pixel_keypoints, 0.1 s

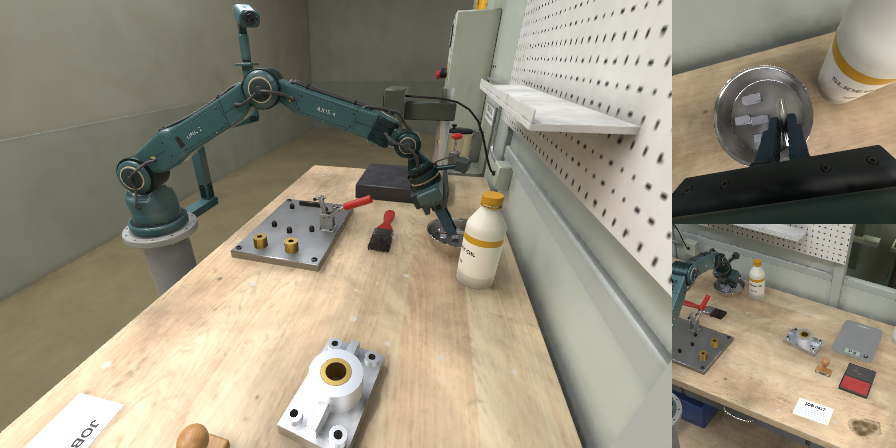R 262 9 720, 51 82 27, -29 46 -84, 11. Camera 413, -2 -88 -47

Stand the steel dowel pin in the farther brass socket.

R589424487611489482612495494
